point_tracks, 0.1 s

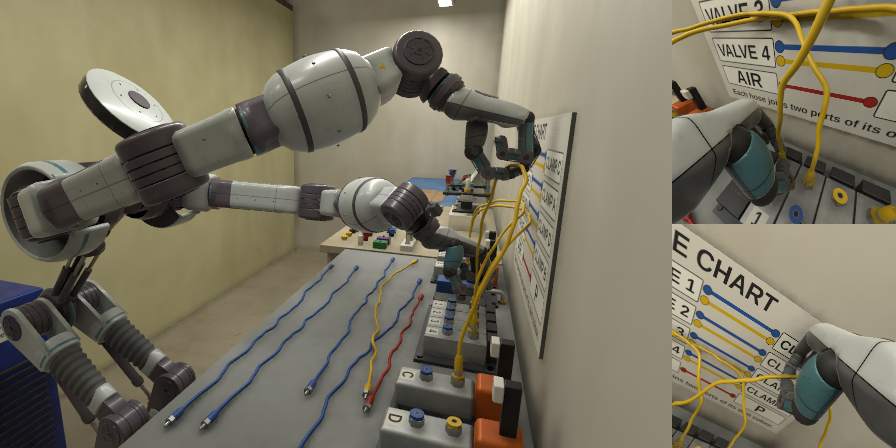R 293 -75 702, 23 96 14, 92 -17 -36, 0, tips 23 50 134, 28 64 136, 9 56 79. L 308 157 913, 19 96 -20, -90 9 -43, 0, tips 25 -43 134, 28 -70 135, 9 -56 79. Base. Camera 433, 1 -97 -22
0: (495.9, 107.7, 0.685)
1: (502.1, 180.0, 0.706)
2: (514.7, 177.6, 0.699)
3: (0.023, 0.050, 0.134)
4: (0.028, 0.064, 0.136)
5: (0.009, 0.056, 0.079)
10: (461.3, 241.3, 0.937)
11: (471.7, 295.0, 0.909)
12: (478.6, 293.4, 0.917)
13: (0.025, -0.043, 0.134)
14: (0.028, -0.070, 0.135)
15: (0.009, -0.056, 0.079)
base: (0.000, 0.000, 0.000)

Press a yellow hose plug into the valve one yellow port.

0: (496.8, 108.1, 0.685)
1: (502.9, 180.4, 0.706)
2: (515.8, 177.9, 0.698)
3: (0.025, 0.058, 0.130)
4: (0.030, 0.057, 0.132)
10: (461.1, 242.3, 0.938)
11: (471.5, 296.0, 0.910)
12: (478.4, 294.4, 0.919)
13: (0.028, -0.053, 0.129)
14: (0.029, -0.061, 0.130)
15: (0.009, -0.055, 0.080)
